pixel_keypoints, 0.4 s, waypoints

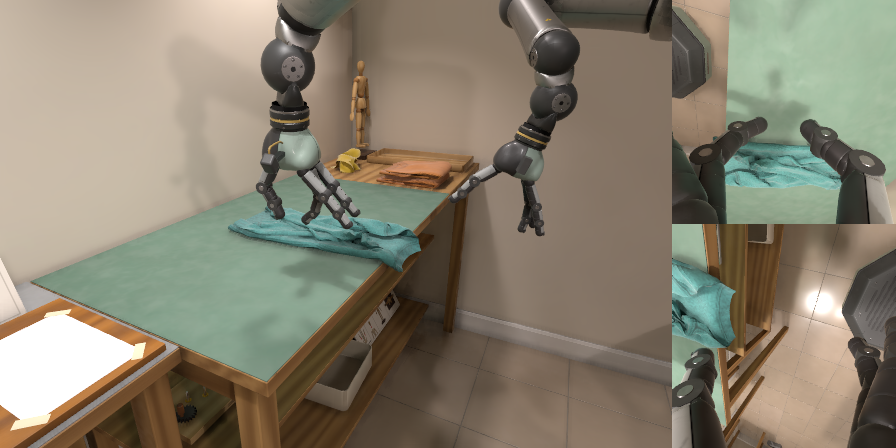R 318 -26 839, -32 85 42, 92 39 -9, 126, tips 0 -78 144, 23 93 137, 0 70 148, -23 96 134. L -73 -19 691, -2 88 47, -94 -17 28, 31, tips 0 25 145, 23 -103 129, 0 -24 147, -23 -102 130. Base. Camera 1207, -1 -93 -36

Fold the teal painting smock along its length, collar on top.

R683402507620459504683502506t500508501i500510492m500498499r500506495 L466383498449478504481489501t500505500i500500500m500494500r500499500 B500500500
